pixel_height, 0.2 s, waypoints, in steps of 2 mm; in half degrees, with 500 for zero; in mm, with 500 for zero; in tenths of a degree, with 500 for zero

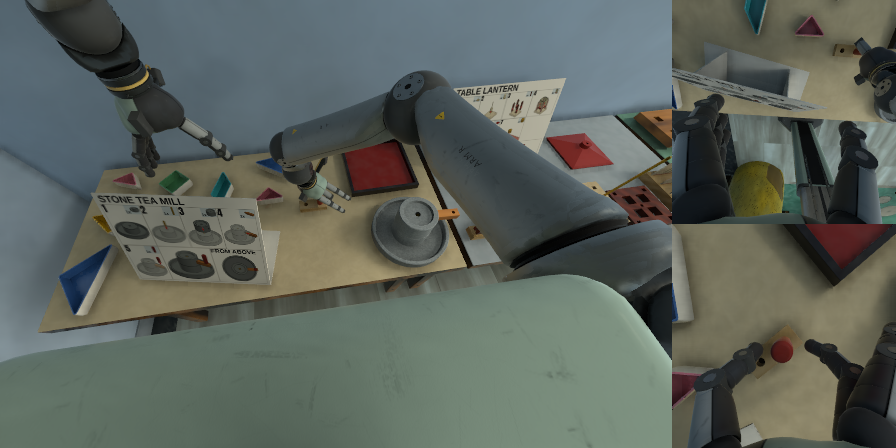R -57 666 480, 16 92 34, 89 1 -45, 48, tips 0 -34 145, 23 103 129, 0 32 147, -23 103 129. L -302 357 346, 0 100 0, 99 0 14, 126, tips 0 76 145, 23 -74 147, 0 -74 147, -23 -74 147. Base. Camera 1547, 0 88 48, 100 0 0

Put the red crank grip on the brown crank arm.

R318193440500500500497t500502500i500500500m500498500r500500500 L187157595 B500500500
